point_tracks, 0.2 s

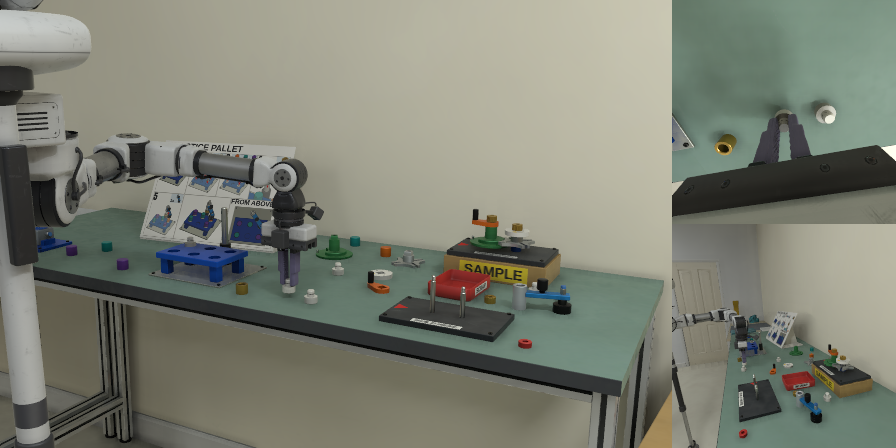R -100 118 1601, -1 98 21, 88 11 -47, 14. Base. Camera 500, 1 -98 -21
0: (287.9, 223.2, 1.575)
1: (281.6, 276.9, 1.609)
2: (294.9, 279.2, 1.593)
base: (0.000, 0.000, 0.000)

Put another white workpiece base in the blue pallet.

0: (287.1, 211.6, 1.570)
1: (281.7, 265.8, 1.602)
2: (293.3, 267.7, 1.589)
